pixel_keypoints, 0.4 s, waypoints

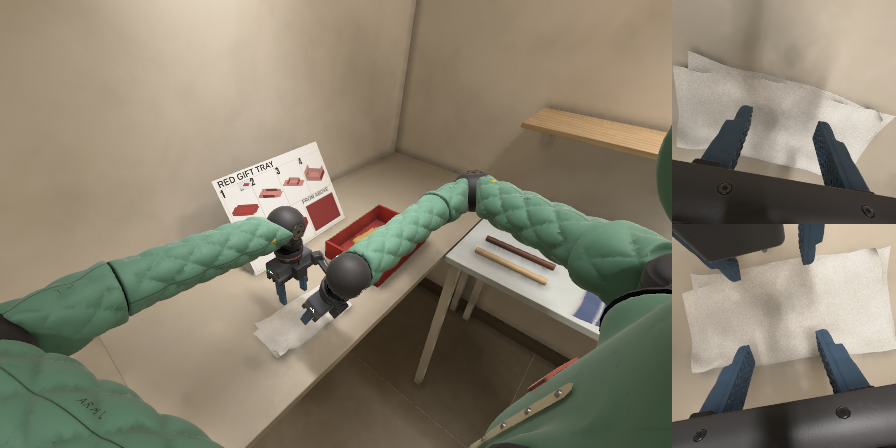R -50 213 797, -35 54 76, 68 -41 61, 58. L -110 177 846, 1 84 55, 69 -40 60, 58. Base. Camera 701, 3 -82 -58

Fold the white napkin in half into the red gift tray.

R495622538467661534490634532 L454569533 B500500500
